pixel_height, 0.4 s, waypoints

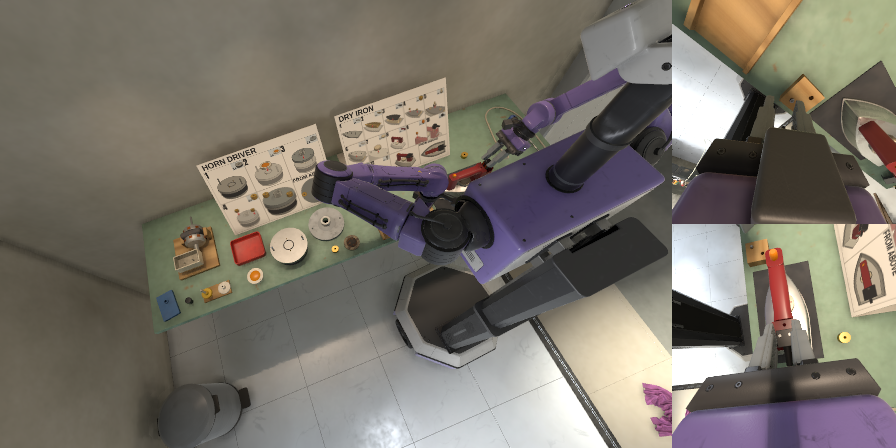R 450 970 682, -57 79 -22, -36 0 93, 23. L 217 1037 525, 0 100 0, 60 0 80, 29. Base. Camera 1108, -8 90 43, 100 9 0

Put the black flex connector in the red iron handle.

R487162125500500500477 L422211071 B500500500
